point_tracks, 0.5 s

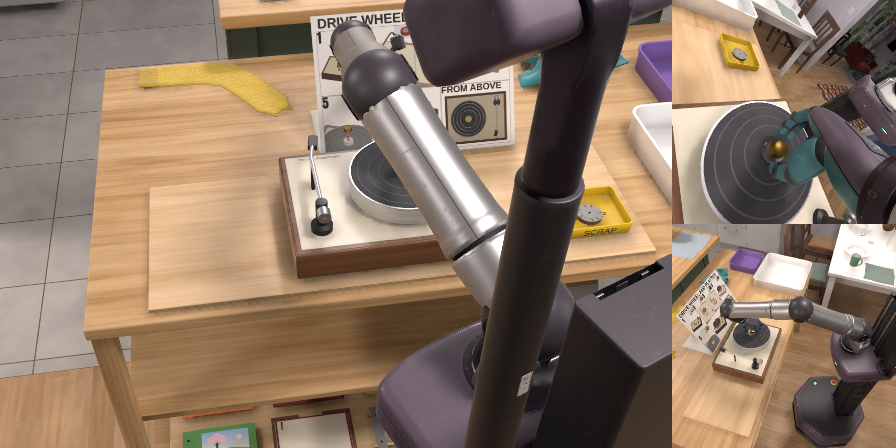R 128 -121 1511, 0 72 69, 80 42 -44, 46, tips 15 17 124, 24 78 125, 6 77 125, -10 40 60, -21 39 54. Base. Camera 1112, 0 -72 -69
0: (409.1, 103.1, 1.428)
1: (390.4, 150.2, 1.526)
2: (420.2, 163.9, 1.497)
3: (0.015, 0.017, 0.124)
4: (0.024, 0.078, 0.125)
5: (0.006, 0.077, 0.125)
6: (-0.010, 0.040, 0.060)
7: (-0.021, 0.039, 0.054)
base: (0.000, 0.000, 0.000)

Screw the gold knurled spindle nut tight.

0: (409.1, 103.2, 1.427)
1: (389.2, 161.9, 1.501)
2: (421.2, 152.2, 1.520)
4: (0.024, 0.077, 0.125)
5: (0.006, 0.078, 0.125)
6: (-0.010, 0.040, 0.065)
7: (-0.021, 0.039, 0.057)
